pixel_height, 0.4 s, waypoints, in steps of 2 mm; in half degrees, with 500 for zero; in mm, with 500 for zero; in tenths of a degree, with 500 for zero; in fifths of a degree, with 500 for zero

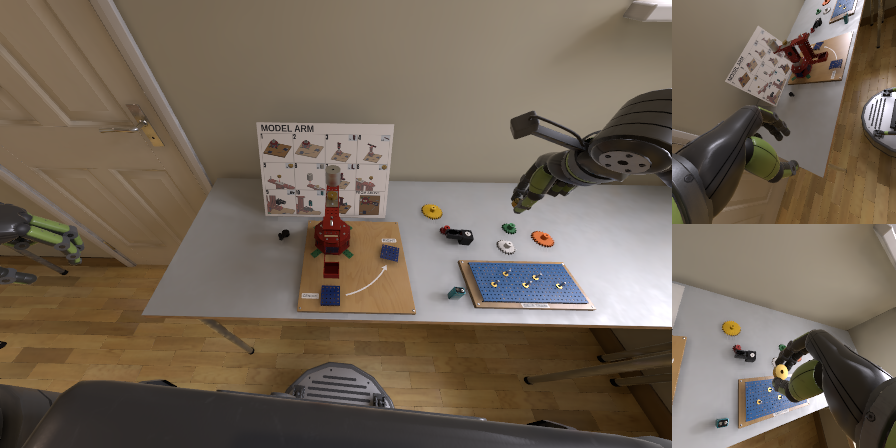R 368 311 316, 0 100 1, 55 -1 84, 16, tips 15 30 124, 24 61 125, 6 61 125, -10 42 56, -22 41 51. L -448 315 173, 1 100 0, -72 0 -69, 40, tips 15 -19 125, 23 -74 125, 6 -75 126, -10 -40 66, -21 -39 60. Base. Head 5 50. Camera 1395, 0 77 64, 100 -1 0

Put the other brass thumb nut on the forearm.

R523202541500501501485t502517495i498491497m500492497r500500500l501499501 L049265542500500501499t500501500i499499500r500500500l500500500 B484531536 E499500
